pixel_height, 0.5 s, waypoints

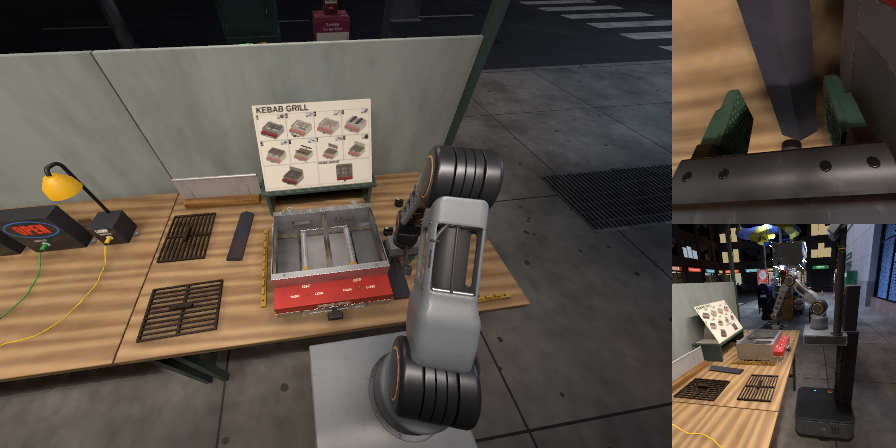R 213 734 460, 1 100 0, -99 1 -11, 65. Base. Head -8 50. Camera 802, 0 77 64, 100 0 0

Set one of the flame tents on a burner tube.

R393266012 B500500500
